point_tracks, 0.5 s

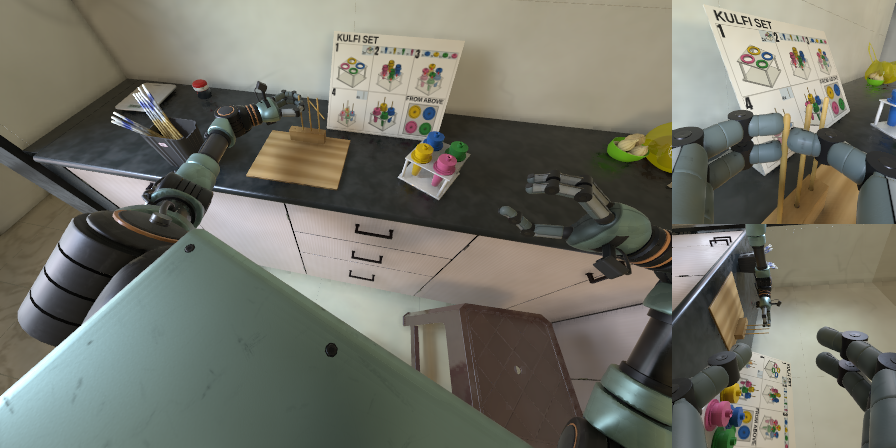R 312 -40 374, -85 -44 29, 0 -55 -84, 52, tips 0 -35 146, 12 34 147, -12 34 147. L -110 -400 729, 87 -41 26, 49 73 -48, 1, tips 0 10 129, 12 -7 131, -12 -8 131. Base. Head 32 57. Camera 544, 0 -54 -84
0: (608.7, 231.6, 0.339)
1: (508.2, 211.7, 0.404)
2: (538.7, 184.0, 0.343)
3: (0.000, -0.035, 0.146)
4: (0.012, 0.034, 0.147)
5: (-0.012, 0.034, 0.147)
10: (266.1, 110.2, 0.697)
11: (302.6, 101.4, 0.724)
12: (300.0, 98.4, 0.734)
13: (0.000, 0.010, 0.129)
14: (0.012, -0.007, 0.131)
15: (-0.012, -0.008, 0.131)
base: (0.000, 0.000, 0.000)
head: (0.557, 0.995)

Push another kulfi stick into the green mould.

0: (608.7, 231.7, 0.339)
1: (508.1, 211.8, 0.404)
2: (538.8, 183.9, 0.343)
3: (0.000, -0.036, 0.146)
4: (0.012, 0.035, 0.147)
5: (-0.012, 0.035, 0.147)
10: (265.2, 106.8, 0.689)
11: (302.1, 98.0, 0.716)
12: (299.5, 95.1, 0.725)
13: (0.000, 0.007, 0.128)
14: (0.012, -0.005, 0.130)
15: (-0.012, -0.005, 0.130)
